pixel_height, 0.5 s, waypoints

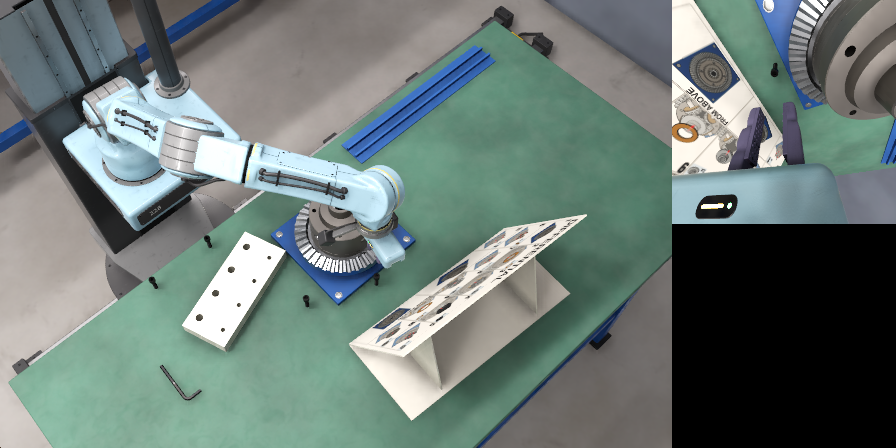R 21 1310 691, -1 100 0, -49 -1 87, 23. Base. Camera 1453, -3 87 49, 100 4 0

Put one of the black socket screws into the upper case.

R372271039500496500500
